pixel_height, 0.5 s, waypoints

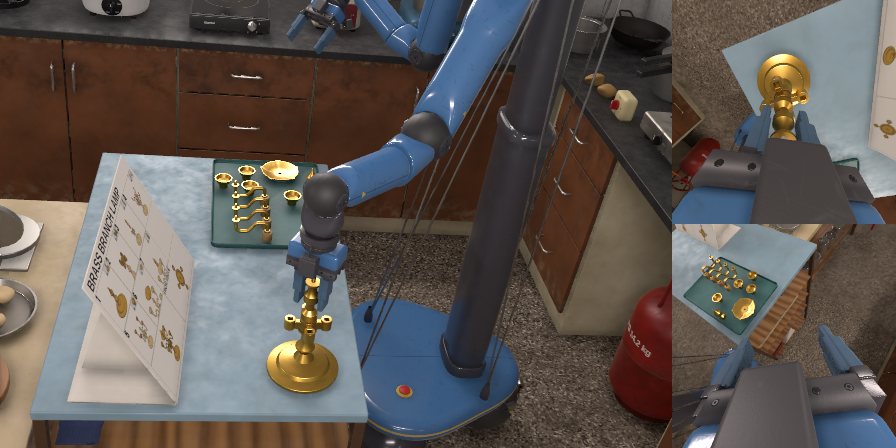R 15 862 2131, -50 67 -55, -74 0 67, 94. L 65 948 1142, -1 100 -1, -92 -1 40, 37. Base. Camera 1126, 7 56 82, 99 -12 0

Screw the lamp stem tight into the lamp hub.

R304040264 L310297177501373500500 B500500500
